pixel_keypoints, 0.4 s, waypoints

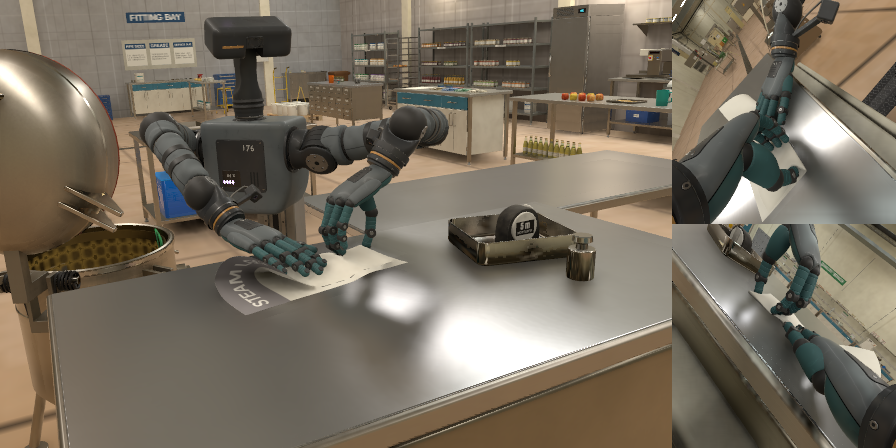R -93 107 1024, 31 95 6, 73 -19 -65, 31, tips 56 104 75, 27 145 96, 4 154 102, -17 145 97, -40 123 86. L 26 33 1027, 4 97 22, 93 -12 35, 40, tips 15 -19 124, 21 -74 125, 4 -74 125, -13 -75 122, -27 -77 109. Camera 1509, -4 -96 -28

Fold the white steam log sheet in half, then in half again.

R424495500436597500454593504t499500500i500500499m499494506r500500500l500500500 L512430503529530502499536504t500499500i501499500m500499500r500500500l500500500
